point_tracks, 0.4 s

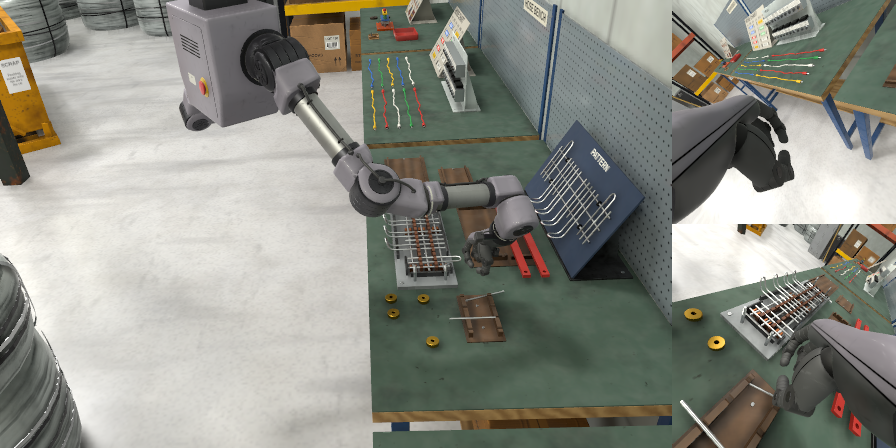R 346 115 1421, -5 90 44, -25 -44 87, 5, tips 16 32 108, 22 60 109, 5 44 75, -11 40 66, -27 38 59. L -114 -401 2120, 7 85 52, -47 49 -73, 2, tips 15 -34 108, 22 -59 109, 5 -43 74, -11 -40 66, -27 -38 60. Base. Camera 955, -7 -85 -52
0: (482.7, 226.2, 1.368)
1: (477.2, 272.2, 1.410)
2: (472.6, 267.1, 1.431)
3: (0.016, 0.032, 0.108)
4: (0.022, 0.060, 0.109)
5: (0.005, 0.044, 0.075)
6: (-0.011, 0.040, 0.066)
7: (-0.027, 0.038, 0.059)
10: (300.7, 82.7, 2.057)
11: (302.5, 115.5, 2.112)
12: (305.5, 113.5, 2.128)
13: (0.015, -0.034, 0.108)
14: (0.022, -0.059, 0.109)
15: (0.005, -0.043, 0.074)
16: (-0.011, -0.040, 0.066)
17: (-0.027, -0.038, 0.060)
base: (0.000, 0.000, 0.000)

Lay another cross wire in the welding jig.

0: (484.5, 228.1, 1.360)
1: (479.1, 274.1, 1.403)
2: (475.1, 268.9, 1.425)
3: (0.016, 0.032, 0.109)
10: (300.7, 82.7, 2.057)
11: (302.6, 115.6, 2.112)
12: (305.6, 113.5, 2.128)
16: (-0.011, -0.041, 0.065)
